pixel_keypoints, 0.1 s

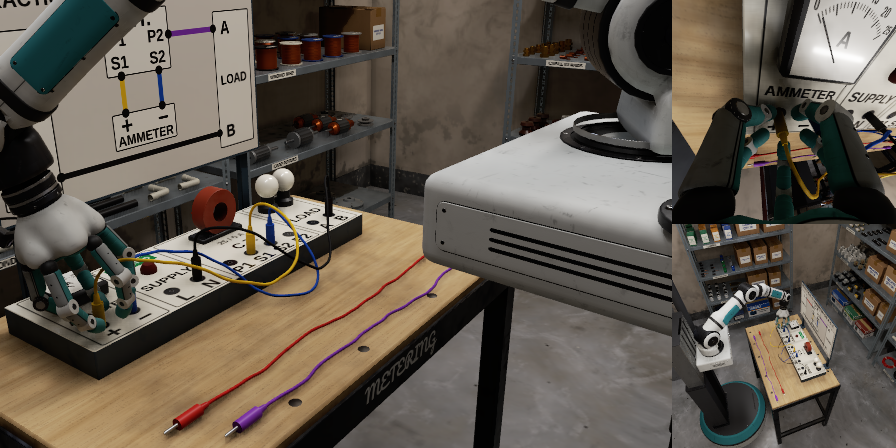R -284 103 852, 36 84 41, 91 -41 5, 41, tips 0 -28 147, 26 -8 147, 17 24 147, -16 22 147, -26 -8 147. Base. Camera 1267, -1 -93 -36

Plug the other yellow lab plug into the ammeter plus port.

R215481494242622494292588494t500496501i501499500m504499500r500500499l500500500 B500500500
